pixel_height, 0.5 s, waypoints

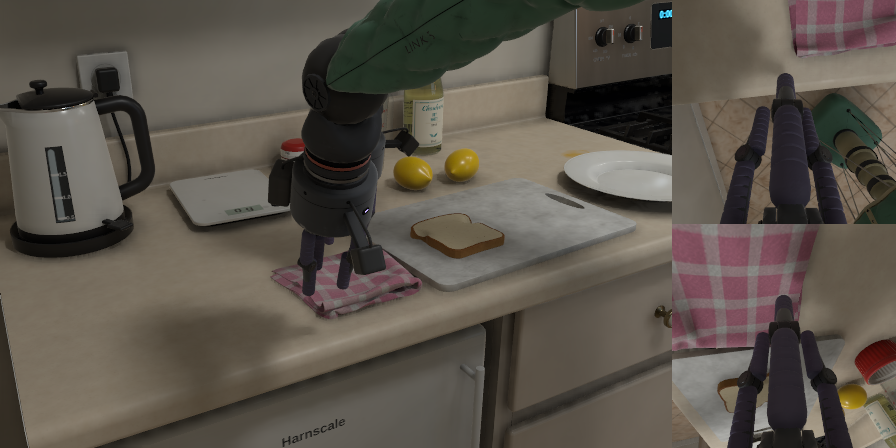R 3 386 887, -9 97 21, -91 -16 37, 36. L -21 356 696, -11 94 32, 66 -17 73, 32. Camera 443, -1 39 92, 100 2 0

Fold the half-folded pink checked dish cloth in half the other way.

R346260025512496494494 L322273087500500500500
